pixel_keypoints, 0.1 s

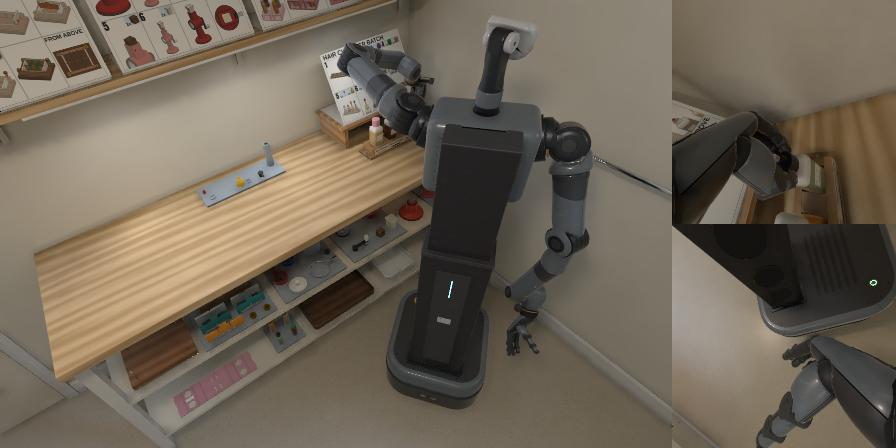R 695 472 1482, 14 94 -30, -36 33 87, 96, tips 17 -13 122, 29 106 123, 6 107 125, -18 107 121. L 364 -538 1759, 8 70 71, -41 67 -62, 23, tips 17 -27 123, 25 -67 124, 6 -66 124, -14 -43 56. Base. Camera 1896, -8 -71 -70

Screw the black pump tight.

R676639500t500500500 L583278500580322497582313502t500502500i500499500m500499500r500500500 B500500500
